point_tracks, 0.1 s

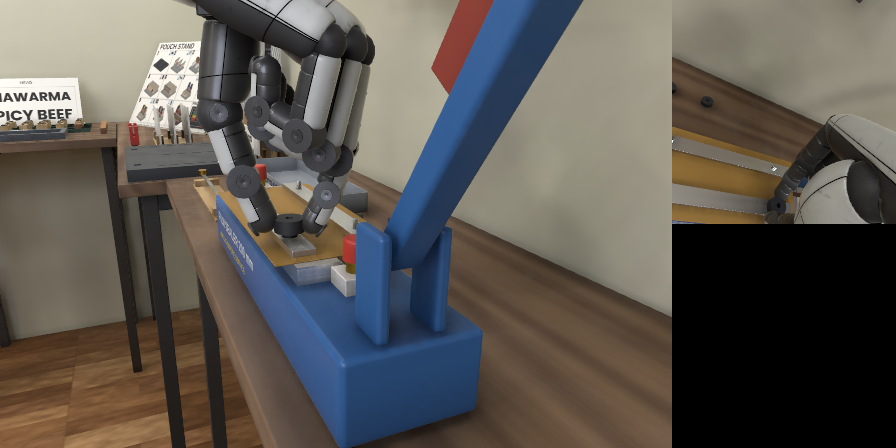R -34 -12 371, -1 96 29, 100 0 2, 6, tips 22 47 176, 22 85 179, 9 64 89, -14 60 80, -31 60 72. Base. Camera 205, 0 -95 -31
0: (285.1, 32.5, 0.335)
1: (270.6, 207.0, 0.370)
2: (305.7, 207.2, 0.371)
3: (0.022, 0.047, 0.176)
4: (0.022, 0.085, 0.179)
5: (0.009, 0.064, 0.089)
6: (-0.014, 0.060, 0.080)
7: (-0.031, 0.060, 0.072)
base: (0.000, 0.000, 0.000)

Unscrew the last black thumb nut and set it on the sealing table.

0: (281.6, 33.2, 0.334)
1: (272.9, 209.1, 0.368)
2: (300.0, 207.3, 0.372)
3: (0.022, 0.056, 0.174)
4: (0.024, 0.071, 0.175)
6: (-0.014, 0.061, 0.080)
